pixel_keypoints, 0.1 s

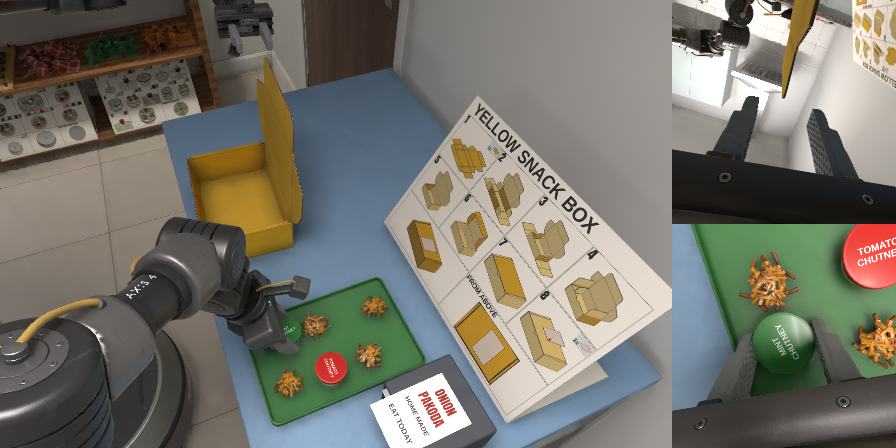R -82 177 768, 34 51 79, 31 73 -61, 50. L -156 -342 890, 31 73 -61, 95 -19 27, 45. Base. Camera 1528, 0 -64 -77

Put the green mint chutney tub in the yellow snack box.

R412609479443627480454678483 L406188500 B500500500
